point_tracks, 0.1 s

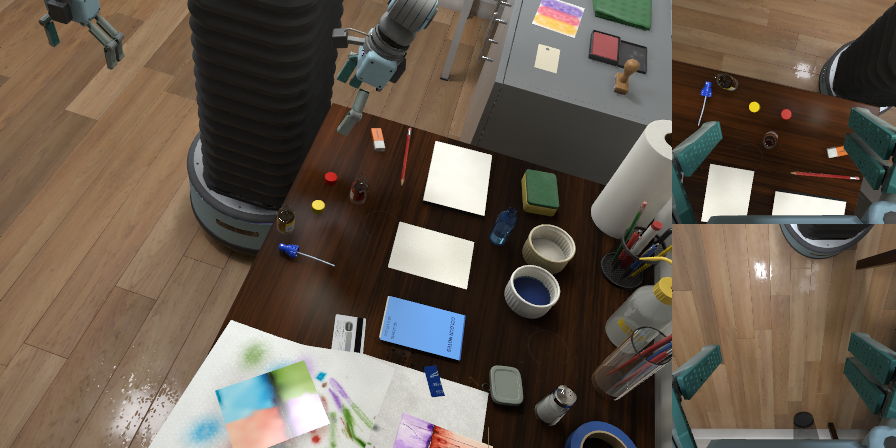R -491 -334 1214, -11 60 79, 95 31 -11, 120. L 16 -210 1110, -44 52 73, 9 -79 61, 120. Camera 1712, 11 -60 -79
0: (70.2, -1.9, 1.119)
1: (52.4, 42.6, 1.222)
2: (116.9, 62.5, 1.207)
10: (376.2, 57.7, 1.022)
11: (346.6, 80.3, 1.152)
12: (340.6, 133.0, 1.067)

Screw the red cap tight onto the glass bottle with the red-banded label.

0: (72.7, 7.2, 1.134)
1: (54.8, 50.4, 1.237)
2: (118.6, 70.1, 1.222)
10: (374.5, 67.0, 1.037)
11: (345.4, 88.4, 1.168)
12: (339.3, 140.9, 1.082)
